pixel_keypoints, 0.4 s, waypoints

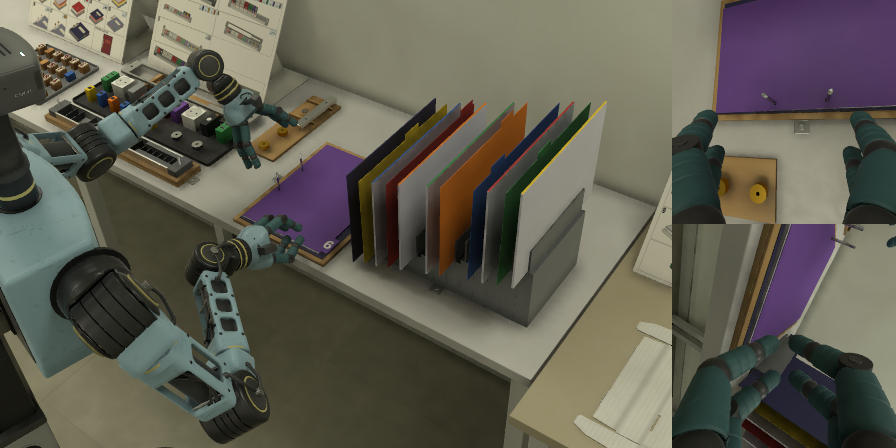R -90 20 1699, 66 -25 71, -16 -97 -19, 7, tips 19 -12 130, 19 12 131, -19 12 130, -19 -11 130. L -145 -180 1877, 58 69 43, -58 72 -38, 112, tips 19 66 131, 19 -66 131, -19 -66 131, -19 66 131. Base. Camera 1211, -7 -74 -67

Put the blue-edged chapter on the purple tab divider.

R441554471490525462481505468t500498501i500501501m500501501r500499501 L399316500415408500451347500 B500500500
